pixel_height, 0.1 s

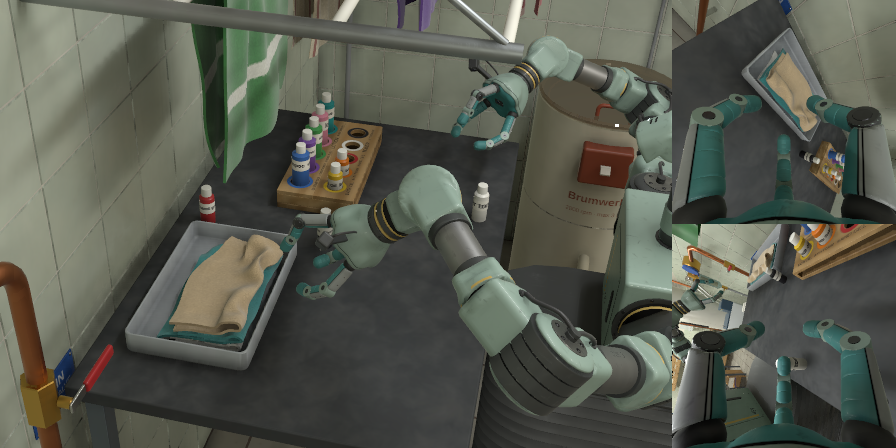R 277 888 1587, -70 41 -58, 31 91 26, 51, tips 0 -33 147, 29 16 147, -29 17 147. L -22 839 1091, -70 67 25, -63 -74 22, 59, tips 0 38 147, 32 -18 146, -32 -19 146. Base. Camera 1027, 2 57 82, 100 -3 0

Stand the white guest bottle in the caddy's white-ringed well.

R480145128501482500500t500500500i499500500m500500500 L304263188500500500501t500499500i499500500m500500500 B500500500
